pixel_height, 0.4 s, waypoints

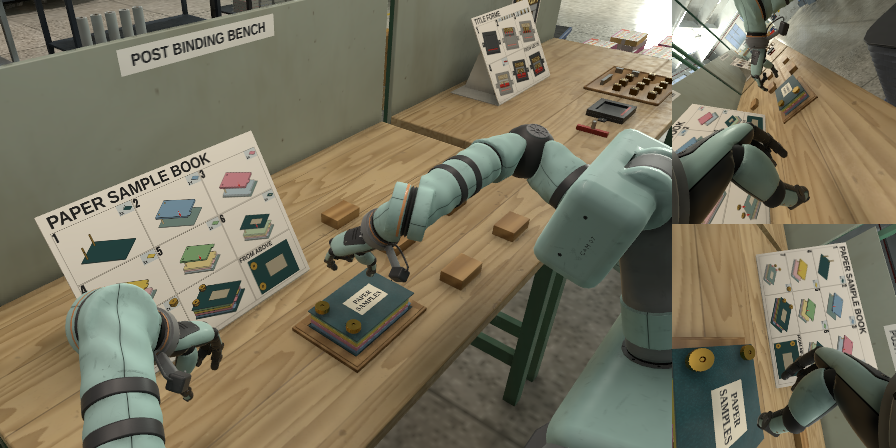R 33 593 763, 11 92 38, -96 1 27, 33, tips 12 8 104, 13 71 105, 5 36 62. L -173 582 512, 0 100 1, -44 1 -90, 29, tips 12 -11 105, 13 -67 105, 5 -37 62. Base. Camera 711, 1 55 84, 100 -1 0

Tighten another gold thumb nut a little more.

R393235153466487507499t500500500i500500500m500500500 L201376129499501500501t500500500i500500500m500500499 B500500500
